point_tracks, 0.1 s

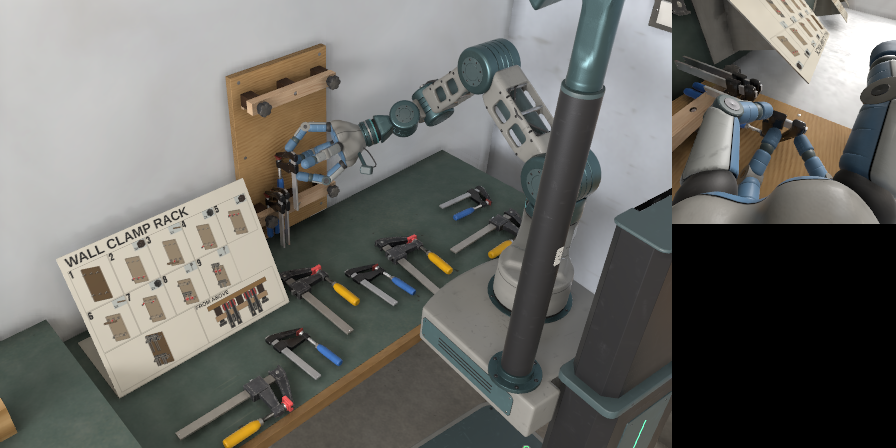R -87 -143 1592, -93 37 -3, -36 -91 -20, 48, tips 0 -33 157, 123 0 138, 0 34 156, -19 0 158. Base. Camera 1119, 0 -79 -61
0: (345.6, 140.7, 1.595)
1: (302.0, 173.9, 1.599)
2: (290.9, 146.0, 1.585)
3: (0.000, -0.033, 0.157)
4: (0.123, 0.000, 0.138)
5: (0.000, 0.034, 0.156)
6: (-0.019, 0.000, 0.158)
base: (0.000, 0.000, 0.000)

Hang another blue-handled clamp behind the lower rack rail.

0: (345.5, 142.6, 1.598)
1: (300.8, 172.7, 1.600)
2: (292.2, 151.0, 1.590)
3: (0.000, -0.015, 0.149)
5: (0.001, 0.002, 0.141)
6: (-0.018, 0.000, 0.158)
